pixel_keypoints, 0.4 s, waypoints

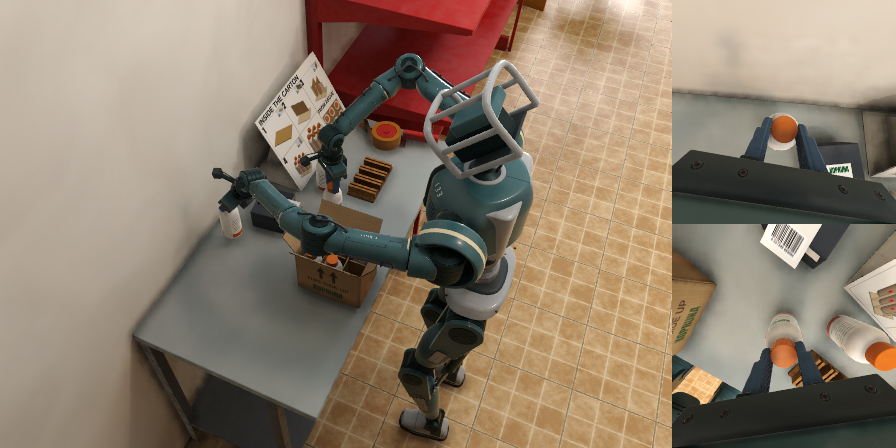R -11 -122 1935, 1 63 78, -46 -68 56, 32. L -330 -62 1840, -47 28 84, 54 -66 53, 33. Base. Camera 2432, -1 -63 -78

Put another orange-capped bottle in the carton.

R495402500498446503494437497 L427420430419434435408446438 B500500500
